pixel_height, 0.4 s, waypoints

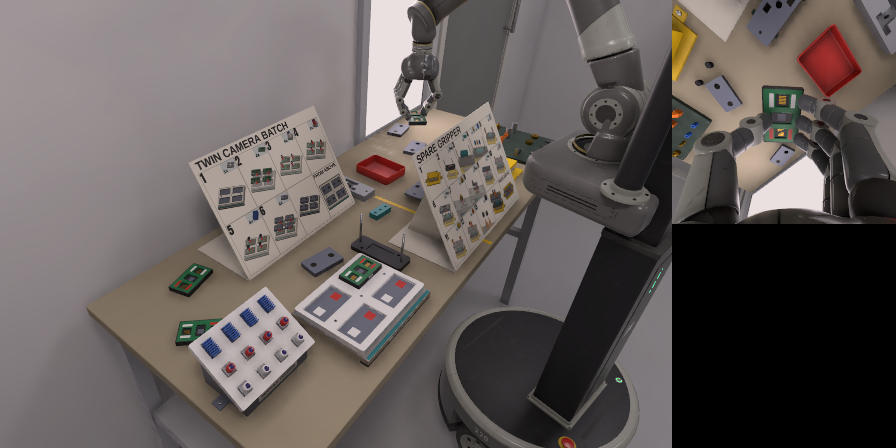R 249 549 1371, 0 100 1, -100 0 -2, 31, tips 0 -28 176, 30 26 178, 0 26 178, -30 26 178. Base. Camera 739, 0 59 81, 100 0 0

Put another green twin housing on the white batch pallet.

R399123198499522500485t500510497i500495499m500494498r500495498 B500500500
